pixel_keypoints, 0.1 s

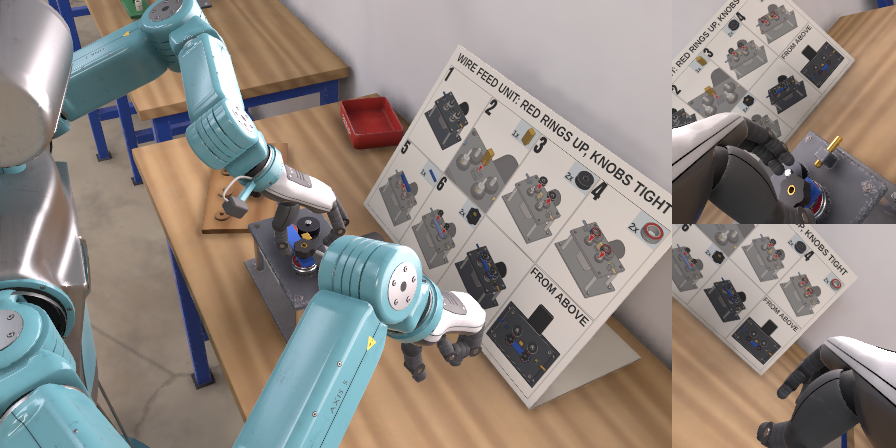R 115 157 716, -1 76 65, 90 -27 34, 18, tips 15 23 124, 15 70 125, 7 44 74. L -39 31 926, -2 76 65, -97 16 -21, 47, tips 15 -14 125, 24 -76 125, 7 -76 125. Base. Camera 773, 2 -76 -65

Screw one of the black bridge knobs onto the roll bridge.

R614596500584716499617696501t500500500i500500500m500500500 L471431500451537498492523502t500498500i500500500m500501500 B500500500
